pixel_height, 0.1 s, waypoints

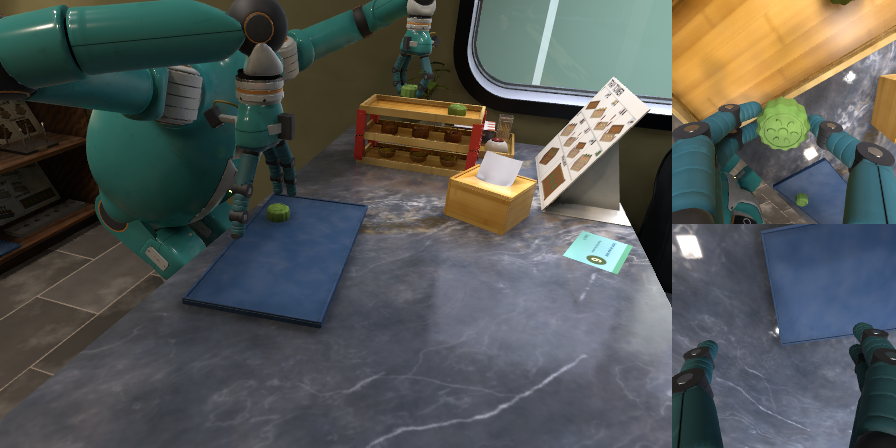R -91 285 606, 0 100 0, 31 0 95, 126, tips 0 -75 146, 12 74 147, -12 74 147. L 209 246 1269, -1 100 0, 59 0 -81, 43, tips 0 31 145, 12 -29 146, -12 -30 146. Base. Camera 472, 2 46 89, 100 -4 0

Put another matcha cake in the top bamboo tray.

R263204187 L418087224500499499486t500493498i500504499m500506499 B500499500
